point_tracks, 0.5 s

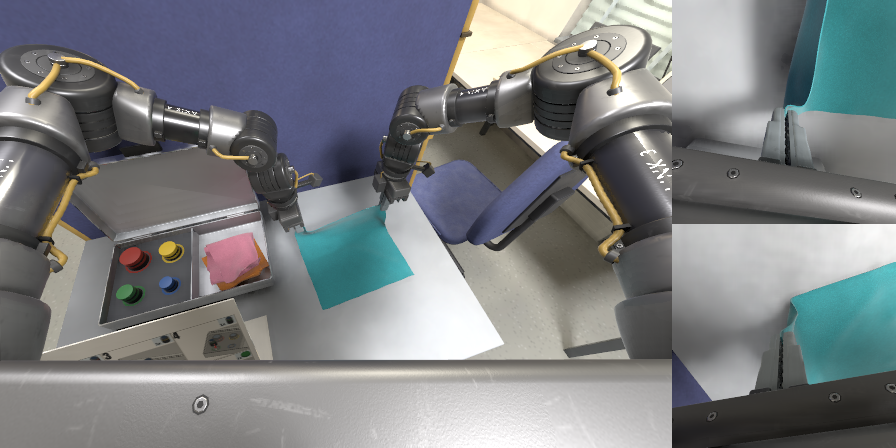R 135 -53 724, -6 59 81, 29 78 -55, 2. L -101 8 684, 14 52 84, 29 79 -54, 2. Base. Head 0 56. Camera 673, 0 -56 -83
0: (392.9, 172.8, 0.627)
1: (381.0, 201.4, 0.730)
2: (384.0, 207.1, 0.718)
10: (283.8, 199.1, 0.583)
11: (298.5, 229.2, 0.678)
12: (296.8, 222.8, 0.690)
base: (0.000, 0.000, 0.000)
head: (-0.002, 0.981)

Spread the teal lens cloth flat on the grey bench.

0: (381.7, 176.4, 0.690)
1: (371.7, 201.1, 0.795)
2: (374.2, 206.3, 0.785)
10: (283.4, 200.0, 0.647)
11: (295.8, 226.2, 0.745)
12: (294.4, 220.7, 0.755)
